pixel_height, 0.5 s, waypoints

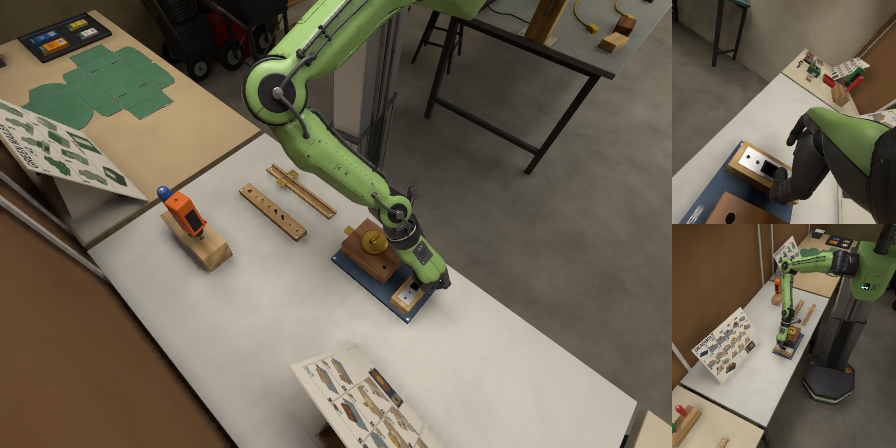R 197 713 320, 4 100 2, 73 -1 -68, 23, tips 16 21 106, 17 73 107, 6 44 74, -10 40 66. Base. Camera 806, 0 84 54, 100 -1 0

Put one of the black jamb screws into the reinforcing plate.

R464265162483535523501t500500500i500500500m500500500r500500500
